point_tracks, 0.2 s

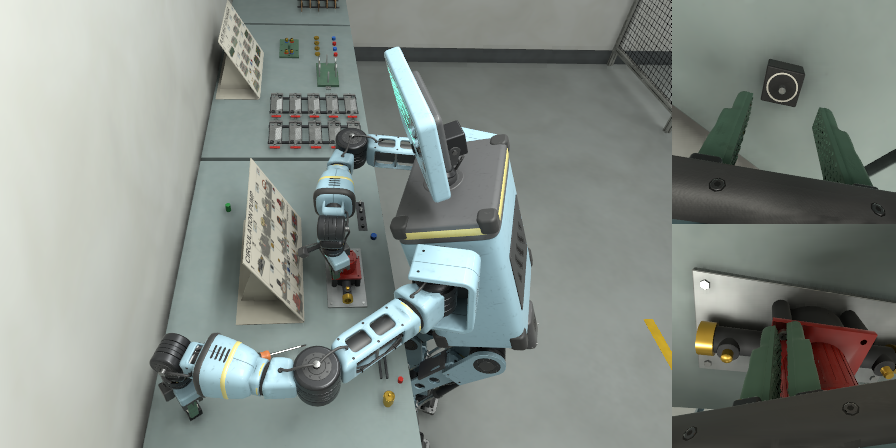R -3 144 1552, 4 64 77, -46 -67 59, 7. L -351 422 1251, -4 71 70, 61 57 -55, 50. Base. Camera 1260, 4 -71 -70
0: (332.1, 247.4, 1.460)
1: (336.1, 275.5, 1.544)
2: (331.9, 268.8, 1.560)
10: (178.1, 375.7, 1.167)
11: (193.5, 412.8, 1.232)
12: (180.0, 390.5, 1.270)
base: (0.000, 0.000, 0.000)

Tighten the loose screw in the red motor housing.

0: (331.9, 247.8, 1.461)
1: (334.0, 275.3, 1.546)
2: (333.3, 269.7, 1.559)
10: (177.8, 375.8, 1.167)
11: (193.3, 412.8, 1.232)
12: (179.8, 390.5, 1.270)
